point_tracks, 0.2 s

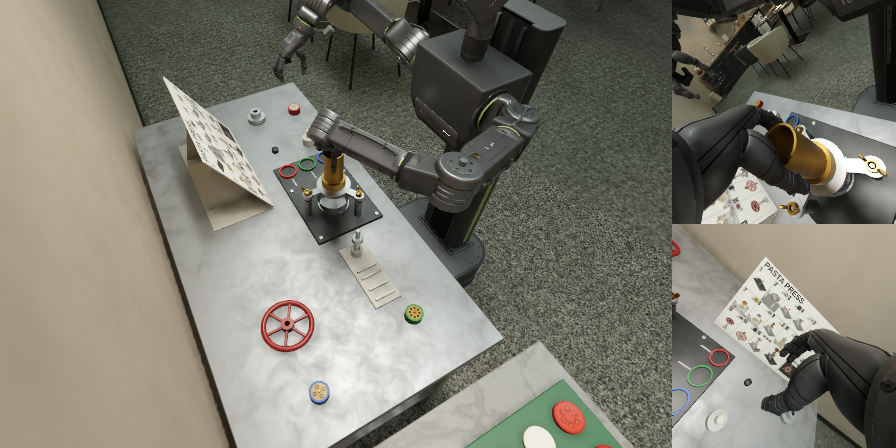R -128 -437 1109, 0 60 80, -88 38 -28, 58, tips 12 4 105, 20 75 106, 5 75 106, -8 34 55, -18 33 50. L -7 -178 1027, 2 61 79, 3 79 -61, 72, tips 12 3 105, 20 -81 105, 5 -82 106, -8 -34 55, -18 -32 50. Base. Camera 916, 0 -60 -80
0: (287.1, 31.9, 1.014)
1: (303.5, 69.7, 1.120)
2: (279.0, 76.9, 1.098)
3: (0.012, 0.004, 0.105)
4: (0.020, 0.075, 0.106)
5: (0.005, 0.075, 0.106)
6: (-0.008, 0.034, 0.055)
7: (-0.018, 0.033, 0.050)
10: (331.0, 120.9, 0.931)
11: (333.0, 169.4, 0.999)
12: (332.0, 145.9, 1.055)
13: (0.012, 0.003, 0.105)
14: (0.020, -0.081, 0.105)
15: (0.005, -0.082, 0.106)
16: (-0.008, -0.034, 0.055)
17: (-0.018, -0.032, 0.050)
base: (0.000, 0.000, 0.000)

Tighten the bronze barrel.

0: (287.2, 31.9, 1.013)
1: (303.5, 69.7, 1.120)
2: (279.0, 76.8, 1.098)
4: (0.020, 0.074, 0.106)
10: (331.5, 120.9, 0.931)
11: (340.9, 168.0, 1.001)
12: (324.9, 147.3, 1.051)
13: (0.012, 0.004, 0.105)
15: (0.005, -0.083, 0.105)
16: (-0.008, -0.033, 0.056)
